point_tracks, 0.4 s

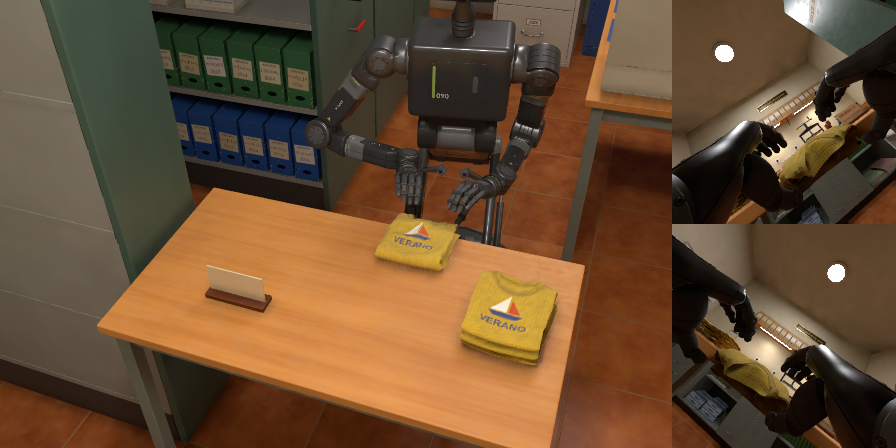R 212 -49 2001, -9 91 -41, -1 -41 -91, 63, tips 15 8 124, 21 86 125, 4 86 125, -13 86 122, -28 88 109. L 323 -28 1964, -53 80 -26, 36 49 79, 64, tips 15 -7 124, 21 -86 125, 4 -86 126, -13 -87 122, -27 -88 109. Base. Camera 1260, -5 -77 -64
0: (414.0, 167.1, 2.050)
1: (410.5, 211.5, 2.039)
2: (413.2, 198.6, 1.964)
3: (0.015, 0.008, 0.124)
4: (0.021, 0.086, 0.125)
5: (0.004, 0.086, 0.125)
6: (-0.013, 0.086, 0.122)
7: (-0.028, 0.088, 0.109)
10: (475.7, 177.8, 1.995)
11: (457.7, 220.4, 1.997)
12: (450.7, 204.8, 1.931)
13: (0.015, -0.007, 0.124)
14: (0.021, -0.086, 0.125)
15: (0.004, -0.086, 0.126)
16: (-0.013, -0.087, 0.122)
17: (-0.027, -0.088, 0.109)
base: (0.000, 0.000, 0.000)

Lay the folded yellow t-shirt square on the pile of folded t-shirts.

0: (410.7, 175.2, 2.054)
1: (406.0, 220.4, 2.040)
2: (410.0, 203.1, 1.955)
3: (0.015, 0.001, 0.124)
4: (0.021, 0.093, 0.125)
5: (0.004, 0.093, 0.125)
6: (-0.013, 0.094, 0.122)
7: (-0.028, 0.095, 0.107)
10: (473.9, 186.5, 1.998)
11: (456.1, 230.0, 1.996)
12: (448.5, 209.4, 1.921)
13: (0.015, 0.000, 0.124)
14: (0.021, -0.094, 0.125)
15: (0.004, -0.093, 0.126)
16: (-0.013, -0.094, 0.122)
17: (-0.027, -0.094, 0.107)
